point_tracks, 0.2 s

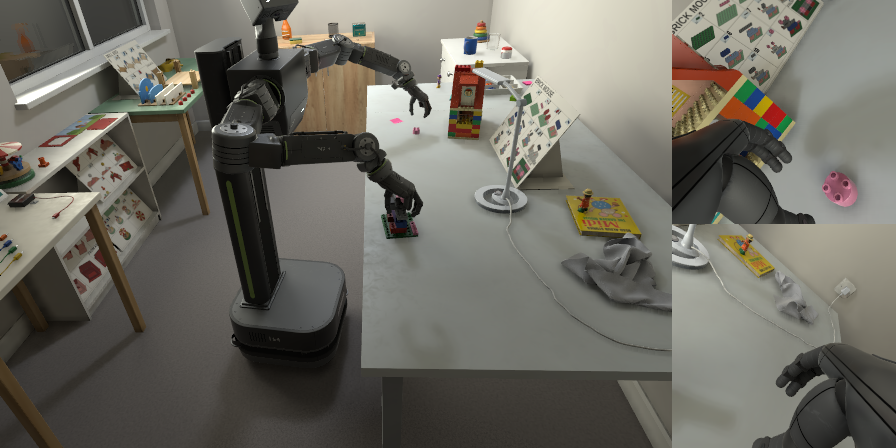R 167 -34 1152, 6 83 55, 97 8 -22, 48, tips 13 9 105, 20 70 105, 6 70 105, -8 34 56, -18 33 50. L 363 -482 1980, 5 84 55, -85 -25 47, 49, tips 13 -9 105, 20 -70 105, 6 -70 105, -8 -34 55, -18 -33 50. Base. Camera 1527, -6 -83 -55
0: (401.5, 167.4, 1.086)
1: (387.1, 208.8, 1.160)
2: (414.1, 210.6, 1.145)
3: (0.013, 0.009, 0.105)
4: (0.020, 0.070, 0.105)
5: (0.006, 0.070, 0.105)
6: (-0.008, 0.034, 0.056)
7: (-0.018, 0.033, 0.050)
10: (419.2, 85.5, 1.914)
11: (410.6, 111.9, 1.996)
12: (425.2, 114.1, 1.964)
13: (0.013, -0.009, 0.105)
14: (0.020, -0.070, 0.105)
15: (0.006, -0.070, 0.105)
16: (-0.008, -0.034, 0.055)
17: (-0.018, -0.033, 0.050)
base: (0.000, 0.000, 0.000)

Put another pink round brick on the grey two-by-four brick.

0: (401.1, 168.3, 1.082)
1: (386.6, 209.7, 1.156)
2: (413.7, 211.7, 1.140)
3: (0.013, 0.009, 0.104)
5: (0.005, 0.070, 0.105)
10: (419.7, 85.9, 1.919)
11: (411.4, 112.2, 2.001)
12: (425.9, 114.4, 1.968)
13: (0.013, -0.008, 0.104)
14: (0.020, -0.069, 0.105)
15: (0.006, -0.069, 0.105)
